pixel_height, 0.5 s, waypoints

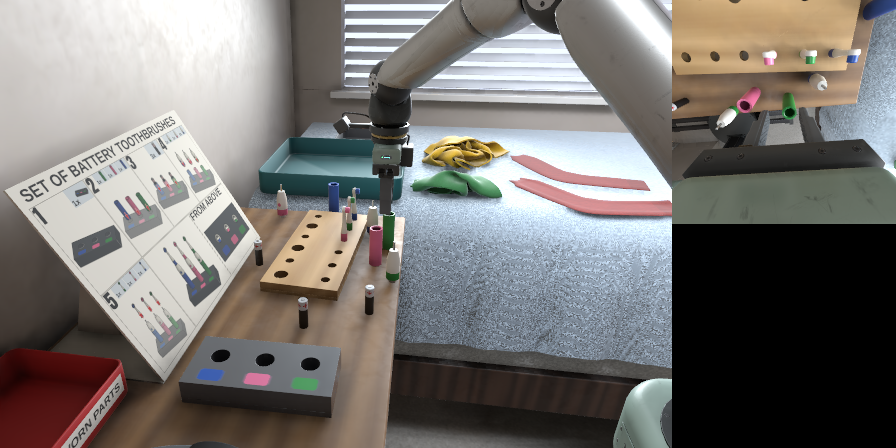R 93 365 866, 0 100 0, 17 0 99, 42. Base. Camera 467, 0 43 90, 100 1 0

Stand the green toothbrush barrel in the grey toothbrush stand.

R387201101500500500501
